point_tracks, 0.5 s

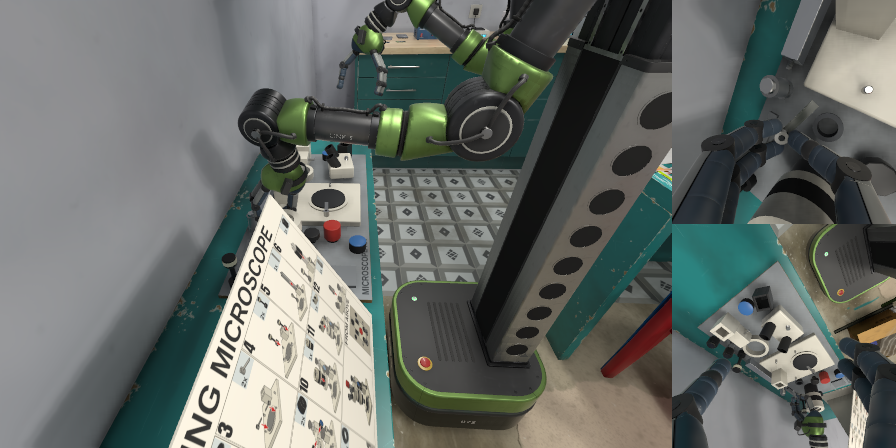R 67 -392 910, -17 92 35, 84 32 -43, 109, tips 0 -64 145, 12 63 147, -12 63 147. L -152 -16 708, -42 69 59, 88 15 45, 3, tips 0 12 145, 12 -10 147, -12 -6 146. Base. Camera 1279, -2 -79 -62
0: (367.0, 38.3, 0.867)
1: (339.2, 82.7, 0.938)
2: (378.8, 88.7, 0.882)
3: (0.000, -0.064, 0.145)
4: (0.012, 0.063, 0.147)
5: (-0.012, 0.063, 0.147)
10: (284.1, 173.6, 0.637)
11: (271.6, 216.7, 0.713)
12: (261.5, 215.0, 0.703)
13: (0.000, 0.012, 0.145)
14: (0.012, -0.010, 0.147)
15: (-0.012, -0.006, 0.146)
base: (0.000, 0.000, 0.000)

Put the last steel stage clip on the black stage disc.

0: (366.9, 38.3, 0.867)
1: (339.1, 82.6, 0.938)
2: (378.9, 88.8, 0.882)
4: (0.012, 0.063, 0.146)
5: (-0.012, 0.063, 0.146)
10: (300.5, 171.3, 0.648)
11: (283.3, 208.5, 0.731)
12: (275.5, 204.3, 0.727)
13: (0.000, 0.008, 0.144)
14: (0.012, -0.006, 0.145)
15: (-0.012, -0.005, 0.146)
